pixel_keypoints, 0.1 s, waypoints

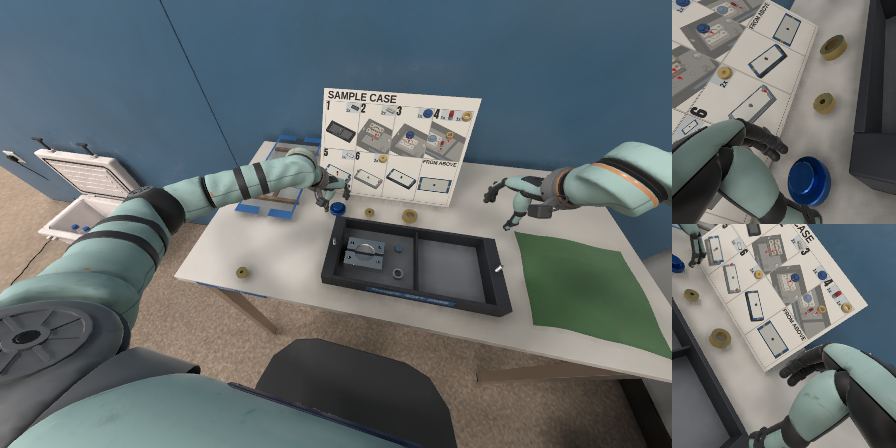R 345 -27 475, 2 59 80, -9 -80 59, 62, tips 13 2 105, 18 76 105, 4 76 105. L 2 -66 684, 2 60 80, -76 53 -38, 64, tips 13 -1 104, 17 -77 105, 4 -78 105. Base. Head 14 49. Camera 1399, -2 -59 -81

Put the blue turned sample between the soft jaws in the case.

R700412500672505496650458504t500500500i500500500m500500500 L499425511491479512509461507t500500500i500500500m500500500 B500500500 E501498
